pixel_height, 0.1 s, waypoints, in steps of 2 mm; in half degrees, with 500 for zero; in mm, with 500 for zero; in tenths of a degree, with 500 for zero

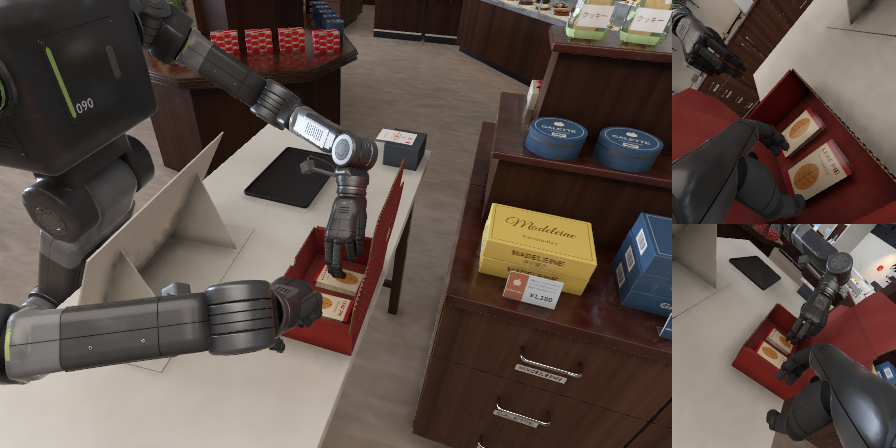R -74 529 402, 3 99 10, 31 -11 94, 40, tips 15 19 124, 24 75 126, 6 75 125, -10 40 66, -21 39 60. L 20 594 628, 15 99 -5, 33 0 94, 60, tips 15 -9 125, 23 -84 126, 6 -84 125, -10 -41 66, -22 -39 59. Base. Camera 1470, 0 62 78, 100 -1 0

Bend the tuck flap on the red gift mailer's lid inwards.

R286329470500499500499t500500500i500500500m500500500r500500499l501500500 L341240462500499500500t500500500i500500500m500500500r500500499l500500500 B500500500
